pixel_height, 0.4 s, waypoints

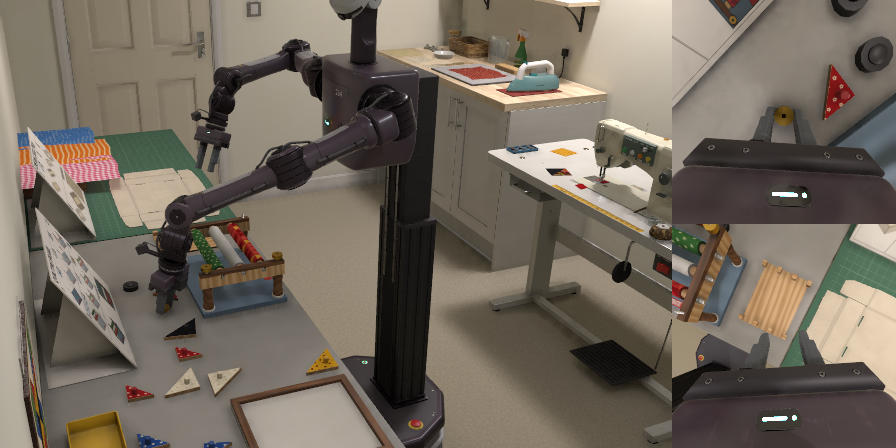R -402 784 2188, -25 91 -34, -81 0 59, 42. L -434 980 1657, -24 97 10, 37 0 93, 27. Base. Camera 997, 1 41 91, 100 -1 0

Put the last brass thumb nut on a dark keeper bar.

R204166213 L163302027500500500473 B500500500
